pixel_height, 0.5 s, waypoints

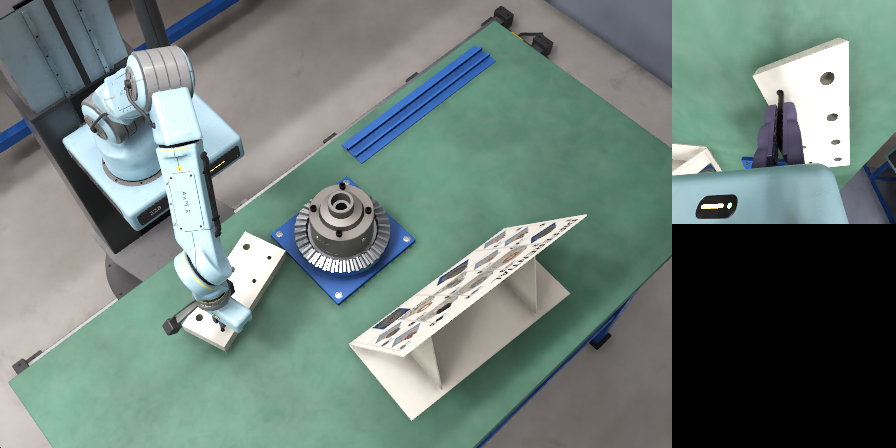R -281 1386 579, -2 100 -9, -81 4 59, 6. Base. Camera 1453, -3 87 49, 100 4 0

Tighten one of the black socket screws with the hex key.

R218318066501501500505 B500499500
